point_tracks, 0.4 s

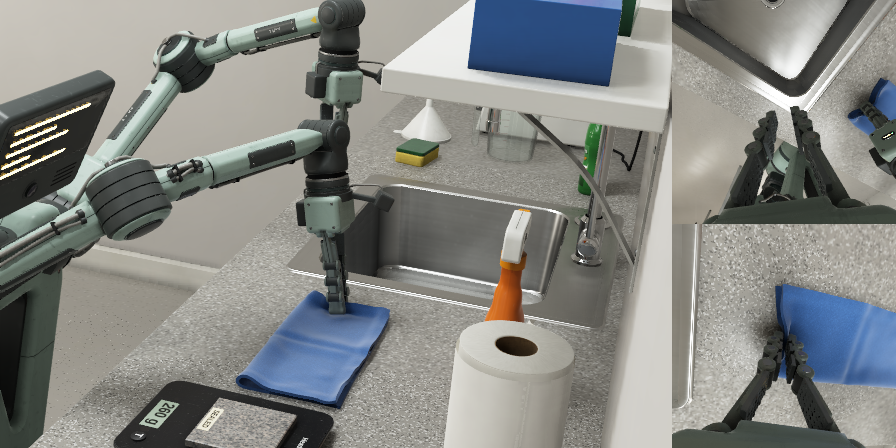R 4 113 1611, 9 98 20, -29 21 -93, 5. L -10 -96 1768, -8 93 36, 47 36 -81, 22. Camera 1623, 7 -93 -36
0: (330.1, 220.0, 1.588)
1: (339.9, 297.2, 1.623)
2: (335.0, 302.0, 1.600)
10: (334.7, 91.4, 1.725)
11: (335.1, 167.6, 1.752)
12: (323.1, 159.6, 1.785)

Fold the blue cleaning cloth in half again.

0: (329.6, 219.4, 1.581)
1: (338.9, 297.2, 1.615)
2: (335.0, 301.1, 1.597)
10: (334.8, 91.5, 1.725)
11: (335.2, 167.7, 1.751)
12: (323.2, 159.7, 1.785)
